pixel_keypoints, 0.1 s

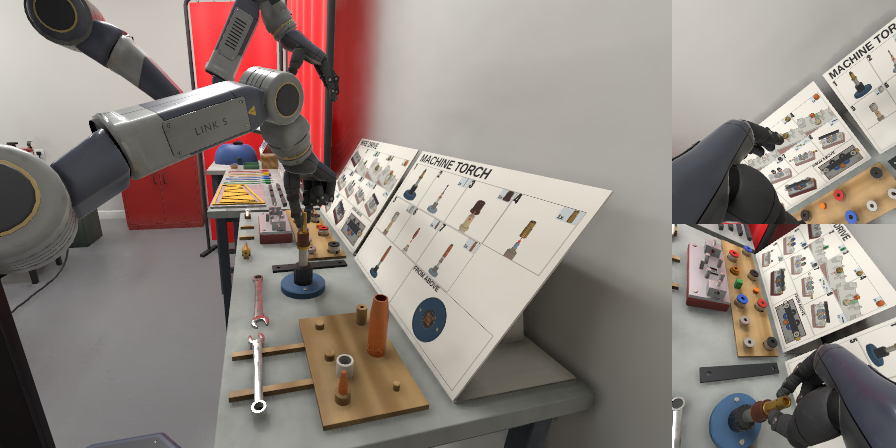R -61 -11 597, -4 95 31, 42 -27 87, 4, tips 15 33 124, 16 61 125, 7 44 71, -10 41 63, -21 40 56. L -62 -311 759, -4 95 31, -97 4 -23, 96, tips 15 12 123, 21 -106 124, 4 -106 125, -13 -107 122, -28 -104 102. Base. Camera 328, 4 -95 -32

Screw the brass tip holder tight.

R467394500463492496471487504t497496500i502503500m500500500l500500500 L474221500449304500497308500 B500500500
